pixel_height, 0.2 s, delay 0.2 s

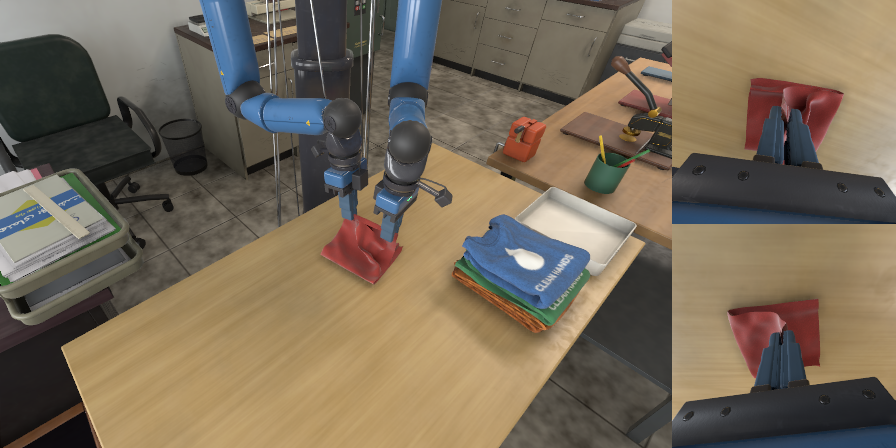R 33 565 676, 9 99 -9, 60 3 80, 3. L 119 568 612, -6 100 1, -59 -2 -81, 9. Base. Camera 650, 0 66 75, 100 0 0

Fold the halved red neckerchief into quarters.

R349212083501500499497 L389232080500500499496 B500500500
